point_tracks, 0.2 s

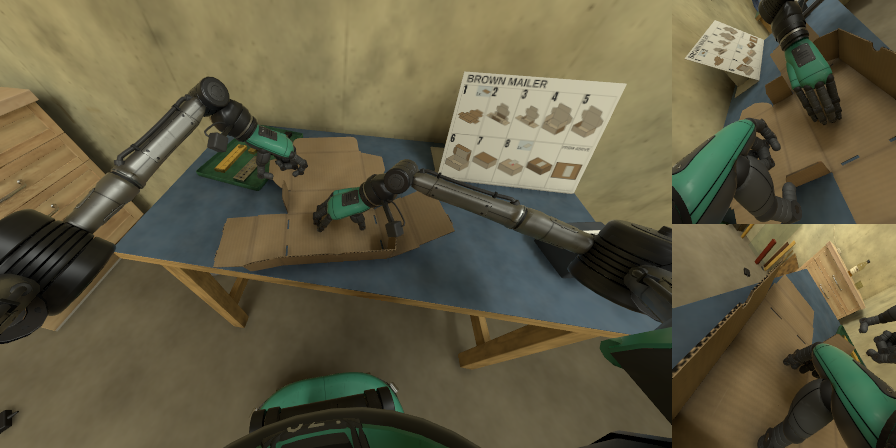R 11 8 589, -5 45 89, -100 -2 -5, 96, tips 14 -12 123, 20 100 126, 4 103 125, -12 103 122, -27 98 105. L -134 -116 570, -3 58 81, -98 12 -13, 28, tips 16 -17 107, 16 -77 108, 6 -43 75, -10 -40 66, -21 -39 60. Base. Head -9 43. Camera 1276, 2 -63 -77
0: (343.0, 201.7, 0.482)
1: (361.2, 226.5, 0.592)
2: (317.2, 225.9, 0.586)
3: (0.014, -0.012, 0.123)
4: (0.020, 0.100, 0.126)
5: (0.004, 0.103, 0.125)
6: (-0.012, 0.103, 0.122)
7: (-0.027, 0.098, 0.105)
10: (273.6, 134.7, 0.473)
11: (272.9, 178.2, 0.567)
12: (292.2, 176.4, 0.574)
13: (0.016, -0.017, 0.107)
14: (0.016, -0.077, 0.108)
15: (0.006, -0.043, 0.075)
16: (-0.010, -0.040, 0.066)
17: (-0.021, -0.039, 0.060)
base: (0.000, 0.000, 0.000)
head: (-0.150, 0.750)

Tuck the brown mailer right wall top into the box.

0: (343.3, 207.6, 0.500)
1: (359.5, 231.0, 0.608)
2: (321.4, 230.8, 0.605)
3: (0.017, -0.005, 0.125)
4: (0.022, 0.089, 0.128)
6: (-0.012, 0.103, 0.121)
7: (-0.028, 0.101, 0.103)
10: (274.5, 139.4, 0.494)
11: (275.3, 180.1, 0.589)
12: (291.0, 178.8, 0.594)
13: (0.017, -0.023, 0.106)
14: (0.017, -0.073, 0.108)
15: (0.007, -0.043, 0.075)
16: (-0.010, -0.041, 0.066)
